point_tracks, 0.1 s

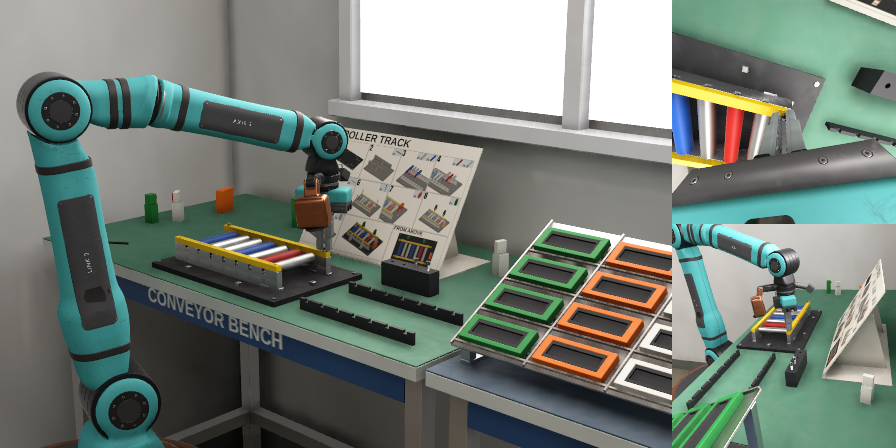R -25 41 2245, 1 97 25, 96 6 -26, 8. Base. Camera 1508, -1 -97 -25
0: (322.6, 186.8, 2.215)
1: (317.0, 241.8, 2.249)
2: (329.6, 242.7, 2.242)
base: (0.000, 0.000, 0.000)

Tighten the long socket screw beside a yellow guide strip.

0: (322.7, 186.7, 2.216)
1: (317.4, 240.4, 2.259)
2: (329.2, 243.9, 2.232)
